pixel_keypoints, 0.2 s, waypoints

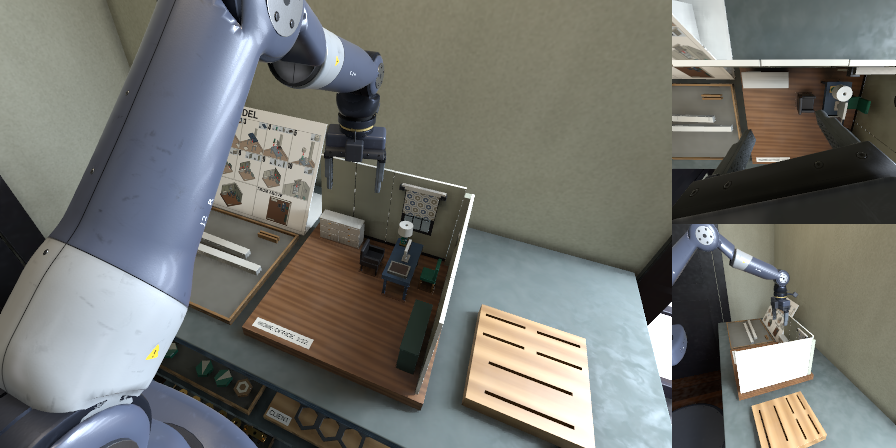R 37 -84 743, -1 76 65, 99 9 -9, 89. Base. Camera 660, 1 -76 -65

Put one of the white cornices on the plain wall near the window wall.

R498362511474441502521441517 B500500499
